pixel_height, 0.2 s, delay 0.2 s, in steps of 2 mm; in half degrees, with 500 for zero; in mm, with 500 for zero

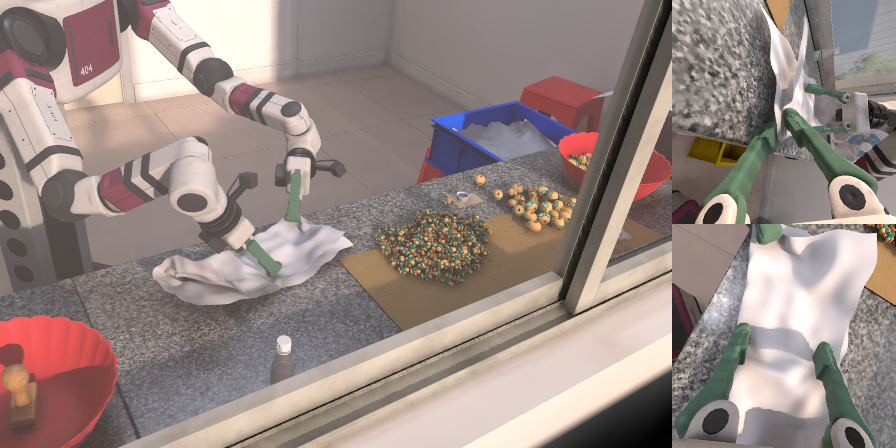R -90 663 873, 41 84 36, 69 -2 -72, 79. L -33 665 998, -4 36 -93, -1 -93 -36, 1. Camera 1433, 4 56 83, 100 -8 0

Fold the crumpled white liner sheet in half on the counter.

R244255392510500511499 L292218384500500500499
